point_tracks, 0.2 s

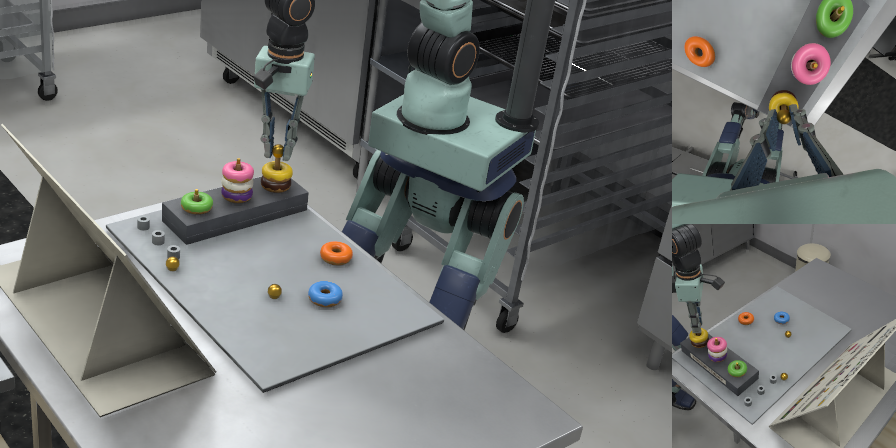R -105 -142 2056, -9 85 52, -98 -17 10, 21. Base. Camera 1098, 9 -85 -52
0: (282.2, 86.1, 1.993)
1: (288.7, 147.5, 2.054)
2: (266.7, 143.8, 2.058)
base: (0.000, 0.000, 0.000)

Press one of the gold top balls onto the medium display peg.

0: (282.2, 85.8, 1.992)
1: (283.0, 146.2, 2.054)
2: (272.4, 144.4, 2.056)
